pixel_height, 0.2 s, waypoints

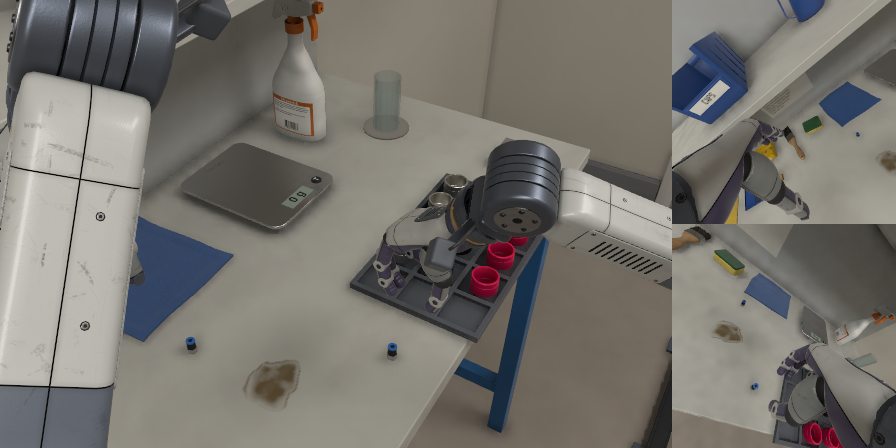R 81 587 579, 0 100 0, -74 1 67, 38, tips 15 20 124, 24 72 125, 7 73 125, -10 40 66, -21 39 60. L -205 341 395, 0 100 0, 84 0 -54, 96, tips 15 12 123, 21 -106 124, 4 -106 125, -13 -107 122, -28 -104 102. Camera 709, -1 64 77, 100 2 0

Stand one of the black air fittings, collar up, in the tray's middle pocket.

R396317078501504501485t501508499i499495499m500495499r500500498l500500499 L075241368
